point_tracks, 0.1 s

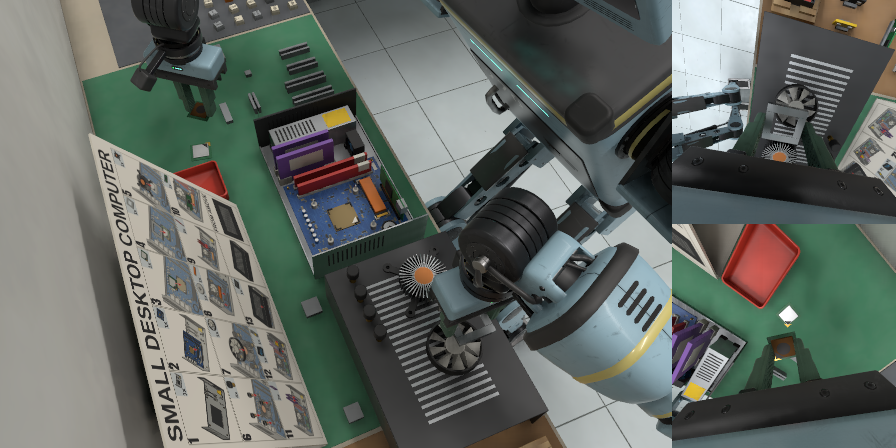R -228 -199 981, 3 52 86, -95 -24 18, 28. L 168 118 735, 2 51 86, -93 33 -17, 50. Base. Camera 1641, -2 -51 -86
0: (181.0, 49.5, 0.878)
1: (212.0, 107.5, 0.977)
2: (186.0, 101.5, 0.985)
10: (487.8, 274.9, 0.633)
11: (443.6, 326.8, 0.729)
12: (493.3, 306.8, 0.741)
base: (0.000, 0.000, 0.000)

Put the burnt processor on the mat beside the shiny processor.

0: (156.1, 38.2, 0.897)
1: (188.0, 94.5, 0.997)
2: (164.4, 91.9, 1.002)
10: (487.7, 274.9, 0.632)
11: (446.1, 325.7, 0.730)
12: (491.2, 307.4, 0.741)
